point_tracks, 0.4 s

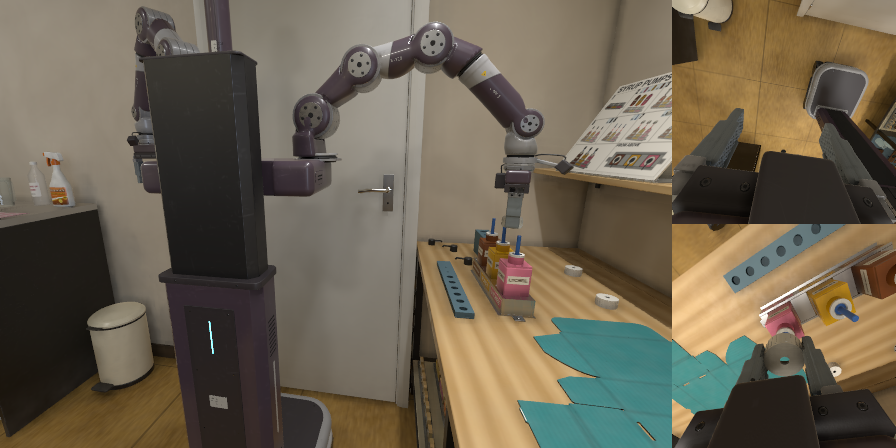R 428 -8 755, 1 97 23, 48 -20 85, 43. L -642 -156 1097, 1 97 23, 98 4 -19, 94. Base. Camera 394, -1 -97 -23
0: (517.4, 169.9, 0.728)
1: (511.1, 222.4, 0.728)
2: (511.1, 217.4, 0.782)
10: (148.6, 143.7, 1.070)
11: (167.7, 178.9, 1.086)
12: (139.6, 178.6, 1.108)
base: (0.000, 0.000, 0.000)

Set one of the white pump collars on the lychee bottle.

0: (519.7, 171.9, 0.726)
1: (513.4, 224.0, 0.732)
2: (513.4, 219.9, 0.775)
10: (148.4, 143.8, 1.070)
11: (167.5, 179.0, 1.086)
12: (139.4, 178.7, 1.108)
